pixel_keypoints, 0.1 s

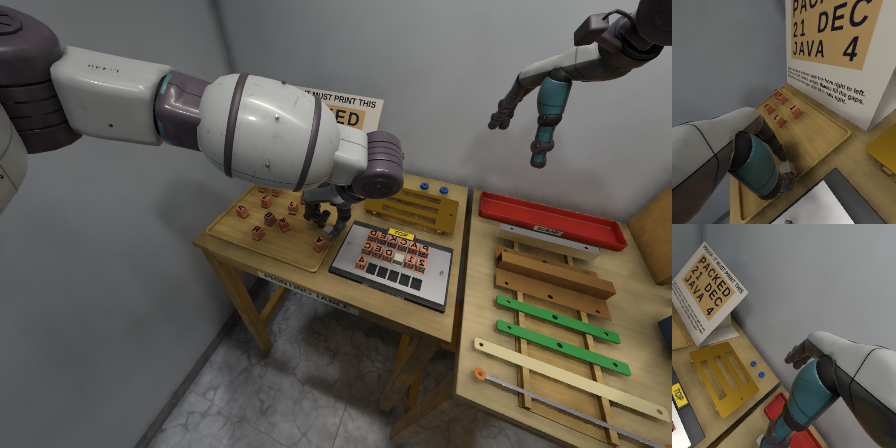R 343 -163 492, 0 70 72, -5 -71 70, 119, tips 21 -14 152, 30 130 154, 6 130 154. L -20 5 633, 0 70 72, 85 38 -37, 11, tips 21 -36 153, 23 -80 155, 9 -54 93. Base. Head -3 46. Camera 493, 0 -70 -72

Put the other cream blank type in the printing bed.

R717263500t500500500i500500500m500500500 L490444500498507498485498502t500500500i500500500m500500500 B500500500
